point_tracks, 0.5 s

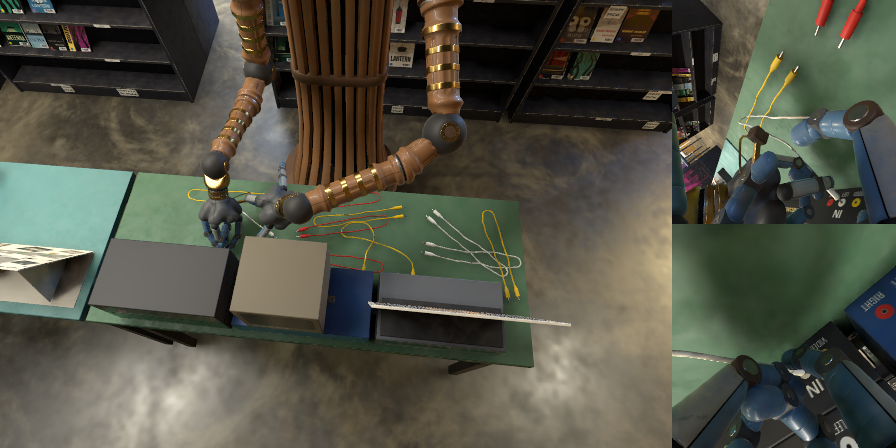R -365 75 1322, -3 88 47, -8 47 -88, 0, tips 0 16 152, 9 1 178, 0 -24 111, -10 1 179. L -226 -55 1291, -46 -5 89, 82 35 45, 26, tips 0 23 163, 144 0 160, 0 -23 163, -146 0 158. Base. Camera 2061, -3 -41 -91
0: (219.9, 213.1, 1.265)
1: (224.7, 244.2, 1.331)
2: (222.7, 247.3, 1.313)
3: (0.000, 0.016, 0.152)
4: (0.009, 0.001, 0.178)
5: (0.000, -0.024, 0.111)
6: (-0.010, 0.001, 0.179)
10: (276.9, 206.4, 1.184)
11: (270.8, 208.3, 1.301)
12: (257.9, 203.0, 1.280)
13: (0.000, 0.023, 0.163)
14: (0.144, 0.000, 0.160)
15: (0.000, -0.023, 0.163)
16: (-0.146, 0.000, 0.158)
base: (0.000, 0.000, 0.000)

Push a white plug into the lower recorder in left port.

0: (219.4, 214.1, 1.263)
1: (224.2, 245.2, 1.328)
2: (222.2, 248.4, 1.311)
3: (0.000, 0.019, 0.150)
4: (-0.006, 0.000, 0.169)
5: (0.000, -0.026, 0.113)
6: (0.005, 0.002, 0.169)
10: (276.8, 206.3, 1.184)
11: (270.8, 208.3, 1.301)
12: (257.8, 203.0, 1.280)
14: (0.146, 0.000, 0.157)
